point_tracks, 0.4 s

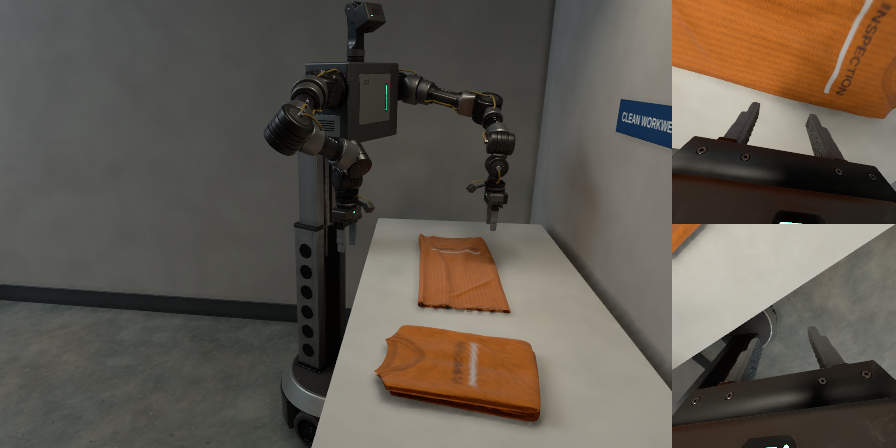R 34 63 1502, 1 96 29, -47 26 -84, 65. L 552 0 1742, 1 95 30, 12 -30 95, 65. Base. Camera 684, -1 -96 -30
0: (346.0, 205.8, 1.467)
1: (352.2, 239.5, 1.538)
2: (339.6, 247.8, 1.466)
10: (493.2, 190.1, 1.706)
11: (488.1, 219.4, 1.782)
12: (492.4, 226.6, 1.701)
base: (0.000, 0.000, 0.000)

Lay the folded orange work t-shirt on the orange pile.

0: (368.1, 203.3, 1.524)
1: (372.1, 235.8, 1.596)
2: (362.9, 243.9, 1.522)
10: (492.3, 191.8, 1.700)
11: (487.3, 221.2, 1.777)
12: (491.3, 228.4, 1.696)
